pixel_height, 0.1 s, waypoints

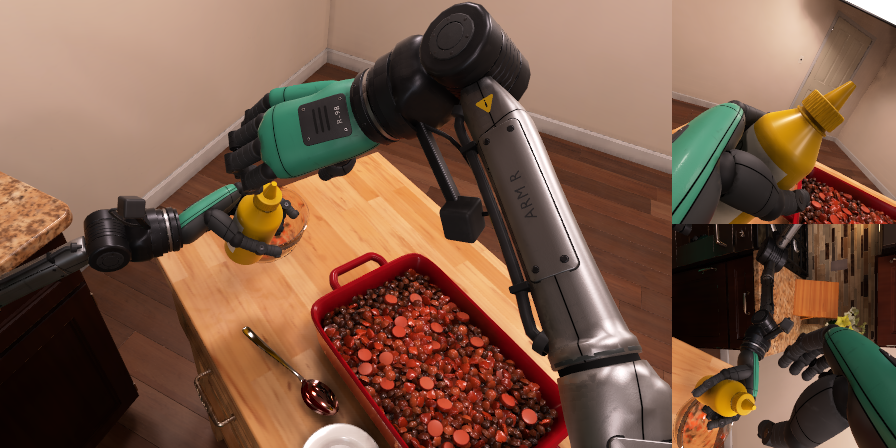R -16 310 366, -14 82 56, -96 2 -26, 58, tips 15 10 124, 21 83 125, 4 84 125, -12 84 122, -27 86 109. L -35 488 456, 93 33 -18, -28 29 -92, 35, tips 16 -16 126, 25 -75 127, 5 -56 117, -13 -56 117, -37 -79 112. Camera 675, 7 71 70, 100 -9 0

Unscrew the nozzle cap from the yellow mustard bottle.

R290181348497527521501t500499500i500500500m500500500r500500500l500500501 L281218198521494508484t495477497i500506500m500510492r502510493l503507501
